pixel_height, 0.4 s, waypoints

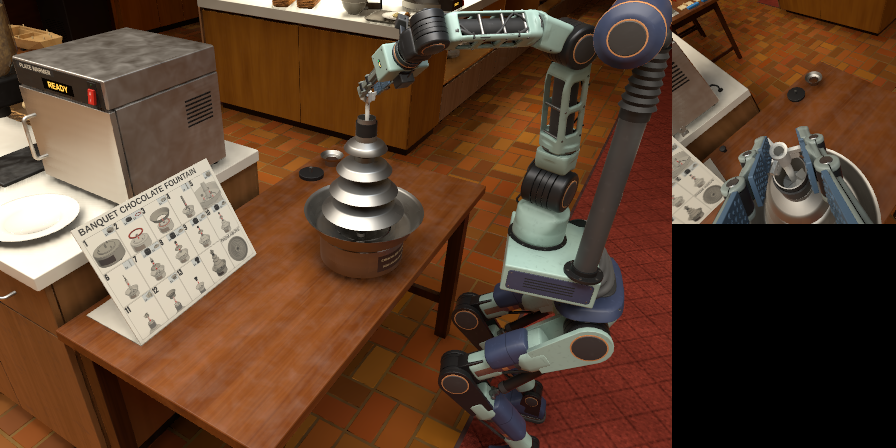R 89 430 1249, -32 63 71, 91 0 41, 31. Base. Camera 923, 1 54 84, 100 -1 0

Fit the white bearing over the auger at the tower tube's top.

R371091484500500500488
